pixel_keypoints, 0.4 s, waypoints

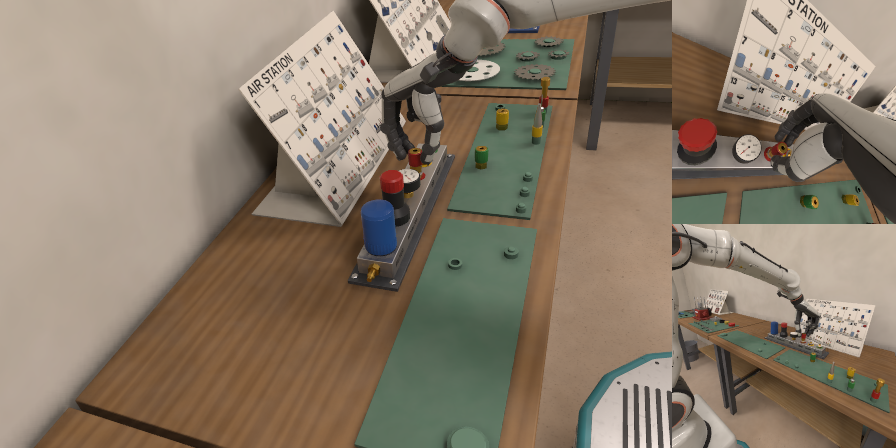R 146 -134 1024, 15 80 58, -68 -34 65, 28, tips 22 42 177, 34 92 179, 9 92 178, -14 57 94, -30 55 84. Base. Camera 598, -13 -80 -58

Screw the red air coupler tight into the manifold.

R574296500592390506564387495t500500500r500500500l500501500 B500500500
